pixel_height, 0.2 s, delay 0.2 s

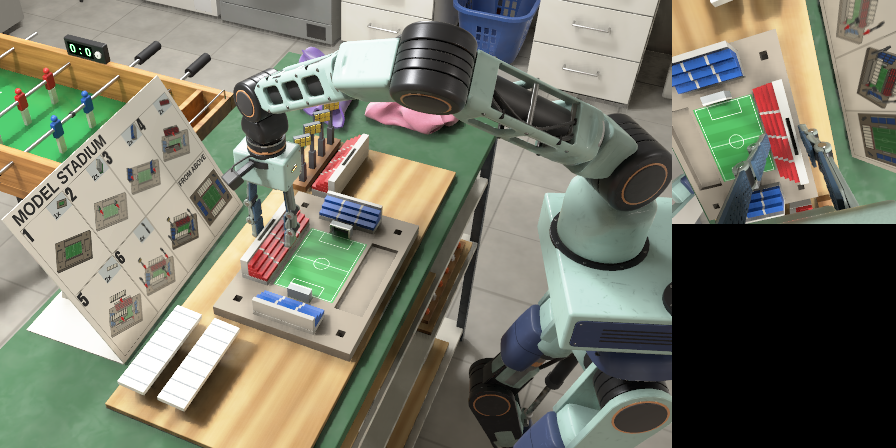R -111 939 1019, 1 100 0, -91 1 40, 51. Base. Camera 1016, 0 67 74, 100 0 0

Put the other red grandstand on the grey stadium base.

R277193146500500500500
